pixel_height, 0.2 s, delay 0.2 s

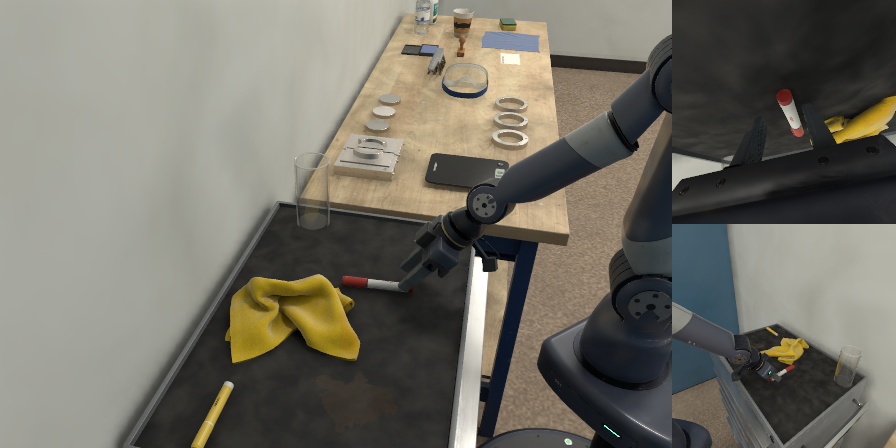R 132 722 874, -58 81 10, -16 1 -99, 46. Camera 756, 0 57 82, 100 0 0

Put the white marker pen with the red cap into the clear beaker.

R406279026498500500495
